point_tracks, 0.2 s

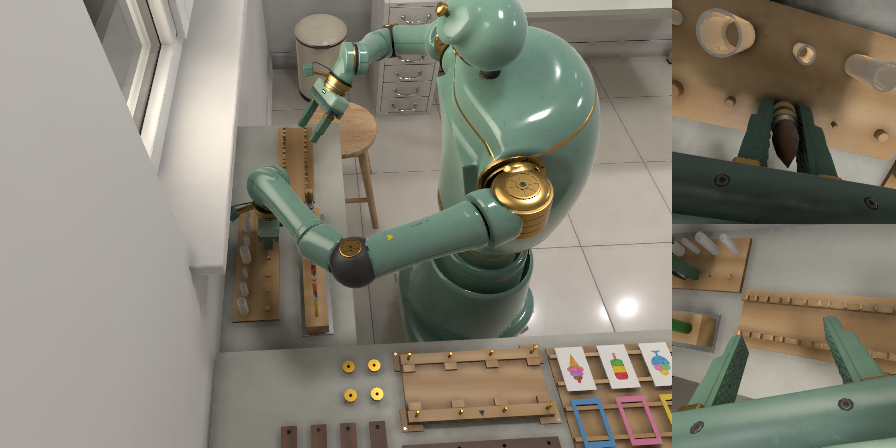R -70 -241 1323, -54 75 38, -41 -63 66, 66. L -165 40 1261, -11 59 80, -8 -81 59, 20. Base. Camera 1809, 0 -58 -81
0: (333.0, 89.3, 1.277)
1: (314.2, 137.8, 1.295)
2: (301.5, 120.6, 1.352)
10: (267.6, 209.3, 1.166)
11: (267.3, 232.7, 1.273)
12: (267.4, 246.2, 1.250)
base: (0.000, 0.000, 0.000)

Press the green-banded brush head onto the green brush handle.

0: (333.0, 89.2, 1.277)
1: (314.2, 137.8, 1.295)
2: (301.5, 120.5, 1.352)
10: (267.1, 205.1, 1.155)
11: (266.9, 232.4, 1.256)
12: (266.9, 239.2, 1.245)
